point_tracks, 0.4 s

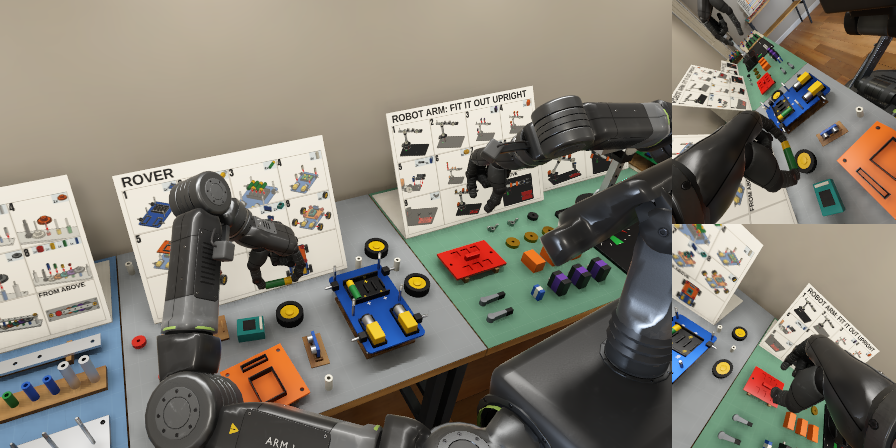R 268 -47 860, -1 77 64, -38 -59 71, 18, tips 15 24 124, 15 70 125, 7 43 74, -10 40 66, -21 39 59. L -103 100 846, -1 77 64, -95 19 -23, 30, tips 15 -15 124, 15 -75 125, 6 -45 62, -11 -43 56, -22 -42 51. Base. Camera 758, 0 -77 -64
0: (494.7, 140.4, 0.783)
1: (486.3, 203.4, 0.847)
2: (473.9, 192.0, 0.874)
3: (0.015, 0.024, 0.124)
4: (0.015, 0.070, 0.125)
5: (0.007, 0.043, 0.074)
6: (-0.010, 0.040, 0.066)
7: (-0.021, 0.039, 0.059)
10: (273.1, 227.7, 0.769)
11: (264.6, 281.0, 0.840)
12: (291.8, 275.1, 0.852)
13: (0.015, -0.015, 0.124)
14: (0.015, -0.075, 0.125)
15: (0.006, -0.045, 0.062)
16: (-0.011, -0.043, 0.056)
17: (-0.022, -0.042, 0.051)
base: (0.000, 0.000, 0.000)

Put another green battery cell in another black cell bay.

0: (494.6, 140.4, 0.783)
1: (486.4, 203.5, 0.847)
2: (473.8, 191.9, 0.874)
3: (0.015, 0.023, 0.124)
5: (0.006, 0.043, 0.074)
7: (-0.021, 0.039, 0.060)
10: (286.3, 225.0, 0.771)
11: (280.7, 275.9, 0.847)
12: (300.0, 275.0, 0.849)
13: (0.016, -0.026, 0.123)
14: (0.016, -0.065, 0.123)
15: (0.006, -0.045, 0.063)
